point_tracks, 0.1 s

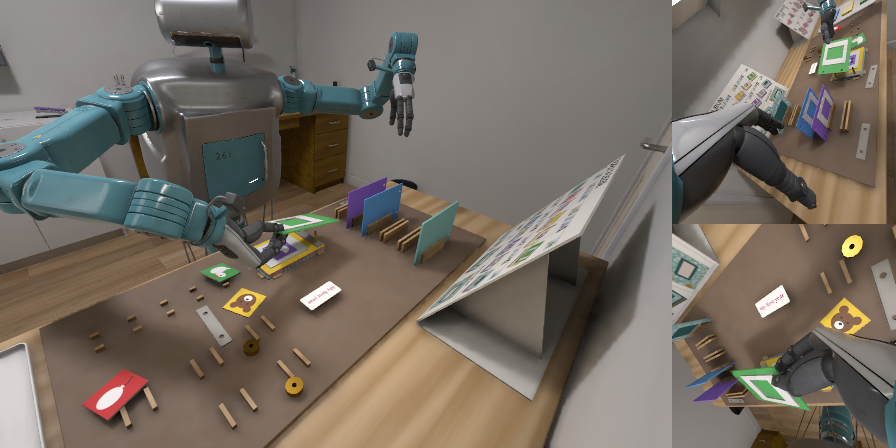R -110 15 583, 50 -34 79, 10 94 33, 0, tips 16 41 124, 23 54 125, 4 53 125. L 173 -277 861, -4 86 51, -9 -51 85, 96, tips 15 12 123, 21 -106 124, 4 -106 125. Base. Camera 1230, 4 -86 -52
0: (228.8, 257.8, 0.488)
1: (276.8, 226.0, 0.580)
2: (278.5, 235.7, 0.587)
3: (0.016, 0.041, 0.124)
4: (0.023, 0.054, 0.125)
5: (0.004, 0.053, 0.125)
10: (402.7, 78.4, 0.799)
11: (391.2, 120.5, 0.910)
12: (401.9, 130.2, 0.811)
13: (0.015, 0.012, 0.123)
14: (0.021, -0.106, 0.124)
15: (0.004, -0.106, 0.125)
base: (0.000, 0.000, 0.000)

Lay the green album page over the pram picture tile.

0: (216.9, 265.1, 0.493)
1: (266.1, 230.3, 0.582)
2: (267.1, 239.4, 0.591)
3: (0.018, 0.063, 0.114)
4: (0.020, 0.039, 0.118)
5: (0.005, 0.045, 0.121)
10: (402.8, 78.4, 0.799)
11: (391.2, 120.5, 0.910)
12: (401.9, 130.3, 0.811)
